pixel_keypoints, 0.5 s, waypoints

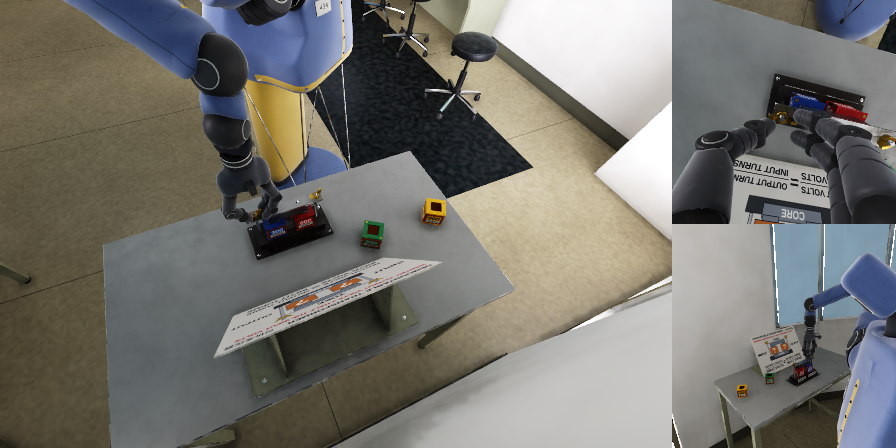R -197 -29 762, -3 53 84, 83 -45 32, 20, tips 0 -22 177, 15 22 179, -15 20 178. Base. Camera 783, 3 -54 -84

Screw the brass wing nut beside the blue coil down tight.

R408433500414482506423481493t500512496i500490497m500492498 B500500500
